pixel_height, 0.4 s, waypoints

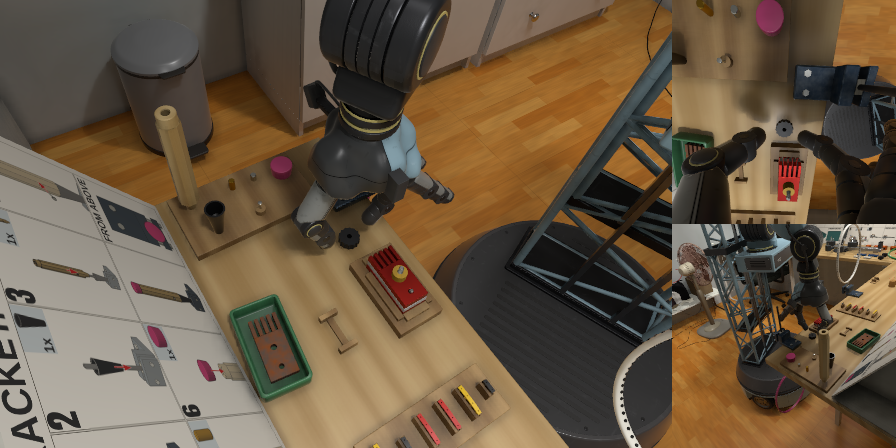R 55 528 360, 0 100 0, 85 0 53, 42, tips 0 -37 176, 30 124 157, 0 29 178, -30 123 158. Camera 578, 6 83 56, 100 -7 0

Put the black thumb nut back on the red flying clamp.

R350221050500500500495t500504499i500501500m500500501r500501499
